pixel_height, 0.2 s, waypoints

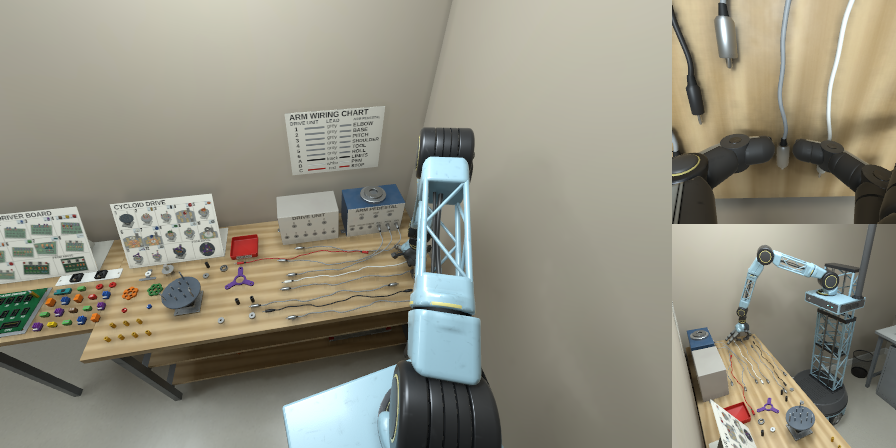R 336 1047 750, 7 100 6, -16 -5 99, 17, tips 0 -22 158, 30 125 157, 0 19 160, -30 124 157. Base. Camera 1075, 0 71 70, 100 0 0

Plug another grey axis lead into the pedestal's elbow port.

R410270008501499500501t500500500i500500500m500500500r500500500 B500500500
